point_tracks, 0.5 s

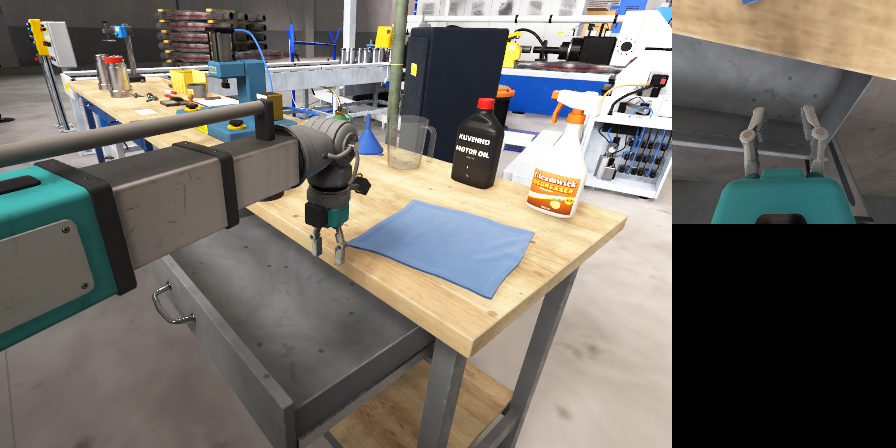R -13 52 659, -2 89 46, 81 28 -52, 36. Camera 1277, 2 -89 -45
0: (327.7, 187.9, 0.604)
1: (314.5, 248.1, 0.674)
2: (340.5, 258.5, 0.645)

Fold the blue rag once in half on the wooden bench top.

0: (355.4, 175.0, 0.660)
1: (340.7, 231.7, 0.730)
2: (365.6, 240.7, 0.700)
